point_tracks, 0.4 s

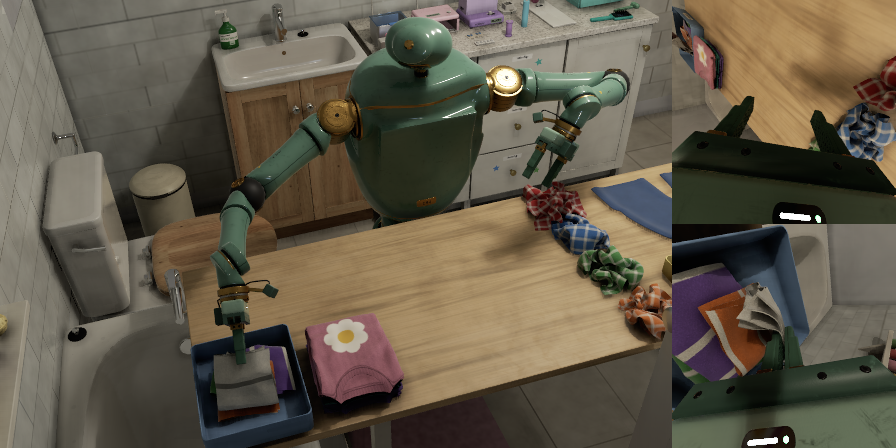R -203 288 1483, 14 97 -19, 3 -20 -98, 4. L 515 -118 1772, -46 86 24, 73 21 65, 80. Base. Camera 1243, -7 -78 -62
0: (233.8, 301.8, 1.506)
1: (240.9, 357.5, 1.495)
2: (239.7, 357.4, 1.471)
10: (561.7, 134.9, 1.743)
11: (547.0, 181.4, 1.804)
12: (525.8, 171.6, 1.739)
base: (0.000, 0.000, 0.000)

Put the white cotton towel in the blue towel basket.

0: (233.5, 300.5, 1.520)
1: (240.9, 355.5, 1.513)
2: (239.9, 355.8, 1.490)
10: (561.7, 134.9, 1.743)
11: (547.0, 181.4, 1.804)
12: (525.7, 171.6, 1.739)
